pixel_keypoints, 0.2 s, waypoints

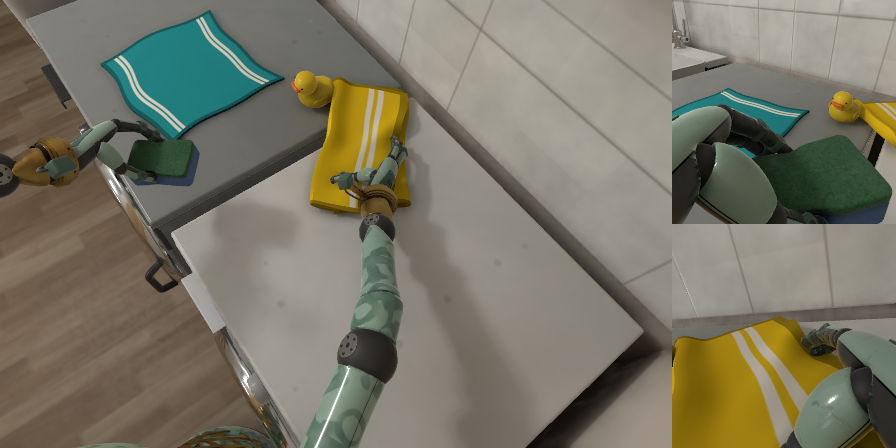R 48 -123 839, -51 -42 75, 80 -54 24, 81, tips 13 -31 89, 18 110 90, 4 111 91. L -276 -101 677, 70 28 65, 0 92 -40, 49, tips 13 -6 104, 18 -68 106, 4 -69 105. Camera 710, 6 -44 -90

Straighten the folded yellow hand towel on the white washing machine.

R562431504500423501541380504t494499498i500500500m497495503 L233348502315422506322377498t501496500i500502500m499502500
